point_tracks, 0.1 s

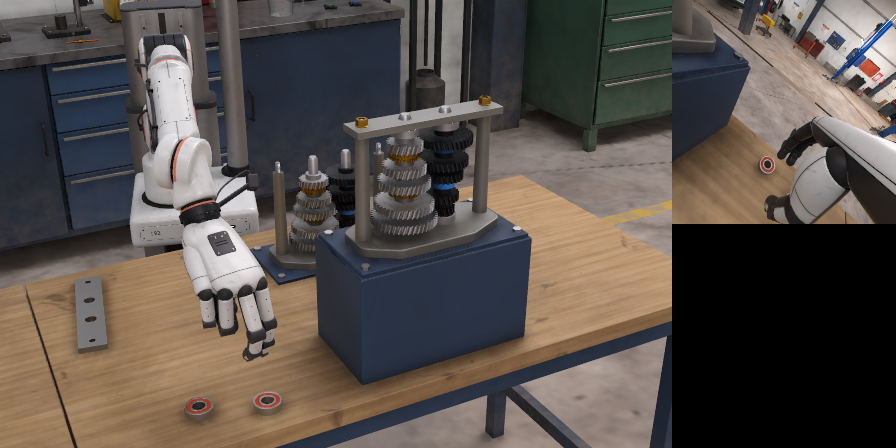R -149 178 1426, 2 90 44, 53 37 -77, 64, tips 21 24 176, 34 109 178, 9 109 178, -14 57 94, -30 56 85. Base. Camera 1676, -2 -90 -43
0: (237.5, 268.5, 1.373)
1: (231.0, 322.0, 1.458)
2: (254.5, 346.1, 1.394)
3: (0.021, 0.024, 0.176)
4: (0.034, 0.109, 0.178)
5: (0.009, 0.109, 0.178)
6: (-0.014, 0.057, 0.094)
7: (-0.030, 0.056, 0.085)
base: (0.000, 0.000, 0.000)

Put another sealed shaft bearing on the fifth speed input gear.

0: (253.1, 291.3, 1.361)
1: (245.9, 345.1, 1.444)
2: (270.3, 369.6, 1.379)
6: (-0.015, 0.057, 0.094)
